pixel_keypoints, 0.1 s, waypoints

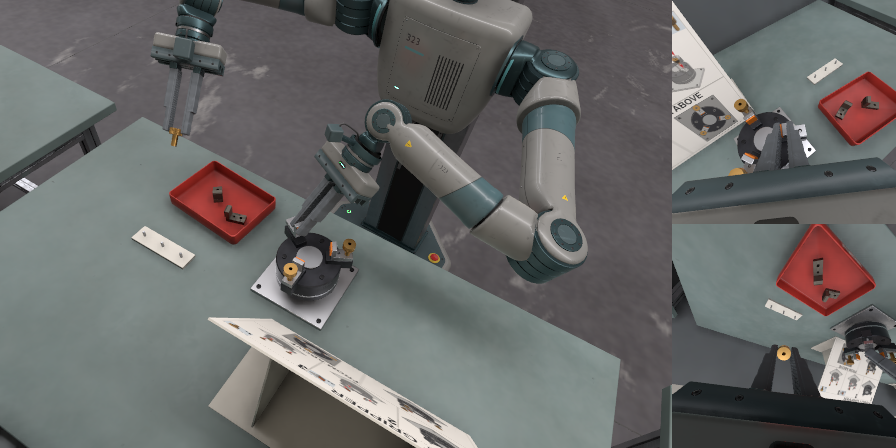R -311 -190 852, -19 98 5, 98 19 3, 24. L -68 4 847, -62 70 36, -52 -70 49, 11. Base. Camera 805, 12 -62 -77

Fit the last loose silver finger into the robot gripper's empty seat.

R352263499336353500346355499 L501441512462502508466513514 B500500500
